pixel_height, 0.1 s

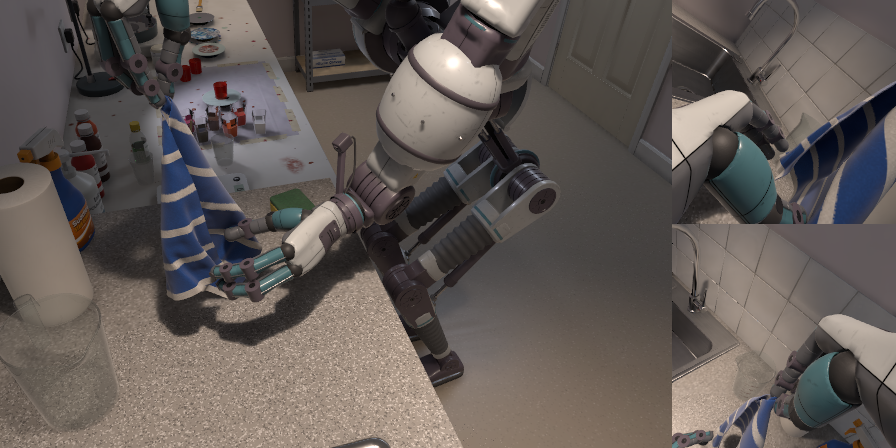R -206 296 618, 5 99 -12, -79 -4 -61, 0, tips 20 51 152, 31 65 155, 6 59 151. L -146 552 611, -97 25 1, 1 1 100, 70, tips 21 -13 153, 30 -103 155, 6 -104 154. Camera 832, 1 63 78, 100 -1 0

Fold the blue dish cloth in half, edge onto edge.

R155087535500500500500t506530486i497477489m500496498 L230254279500500500501t500500500i500500500m500500500
